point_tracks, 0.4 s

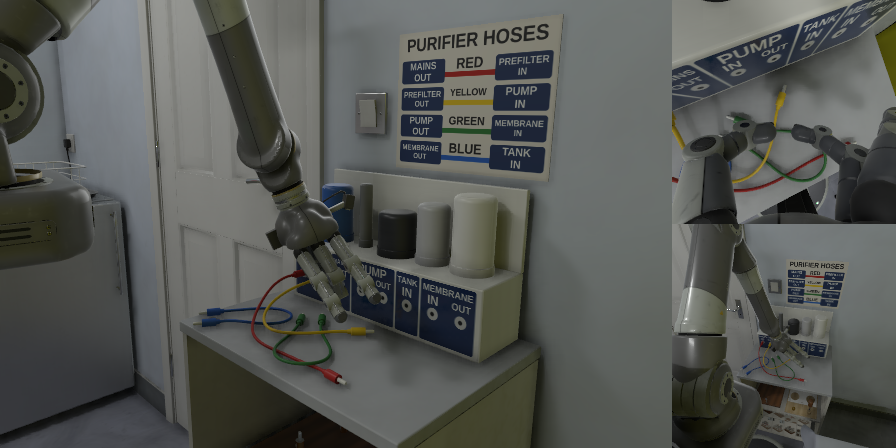R -2 123 916, 39 89 22, 31 10 -94, 18, tips 0 -22 158, 30 125 157, 0 19 160, -30 125 157. Camera 394, 0 -98 -21
0: (306.6, 232.1, 0.890)
1: (330.7, 290.7, 0.934)
2: (337.4, 295.5, 0.899)
3: (0.000, -0.022, 0.158)
4: (0.030, 0.125, 0.157)
5: (0.000, 0.019, 0.160)
6: (-0.030, 0.125, 0.157)

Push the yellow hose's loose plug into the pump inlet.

0: (309.5, 235.8, 0.906)
1: (337.8, 293.6, 0.942)
2: (340.8, 298.6, 0.905)
3: (0.000, -0.021, 0.158)
